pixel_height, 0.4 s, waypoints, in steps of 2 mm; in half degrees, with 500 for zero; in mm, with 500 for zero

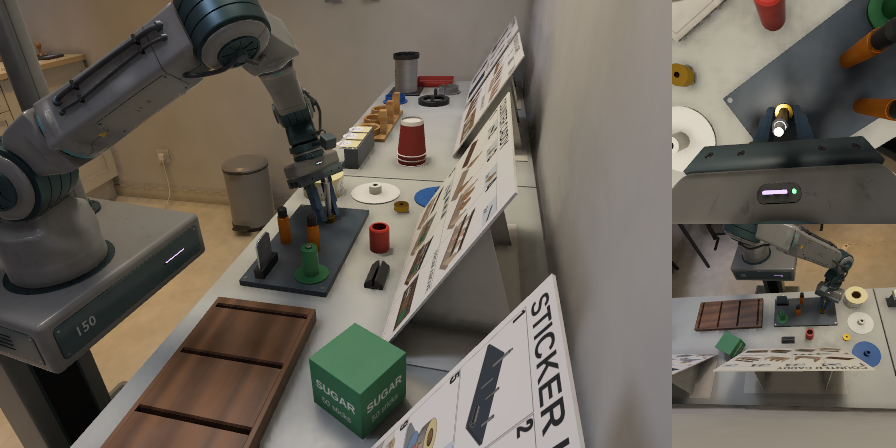R -46 446 862, 24 93 -27, -74 0 -67, 25. Camera 1235, -3 48 88, 100 6 0

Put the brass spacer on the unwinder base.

R326213394500500500521
